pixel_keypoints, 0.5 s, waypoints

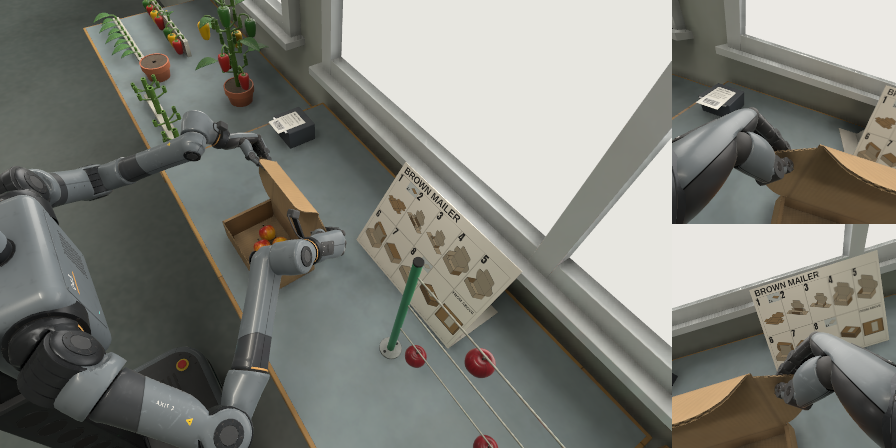R -31 23 1095, -22 -17 96, 98 0 22, 0, tips 16 38 123, 24 52 123, 6 57 124, -14 66 120. L -207 -177 1247, 57 77 28, -47 59 -66, 0, tips 16 -39 123, 24 -51 125, 6 -55 124, -14 -59 121. Base. Camera 1895, 2 -60 -80

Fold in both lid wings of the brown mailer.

R476521496478508502485511498t504521492i499489494m500491496r500498500 L397372472427419487430410493t505476489i499515493m500507497r500503499 B500500500
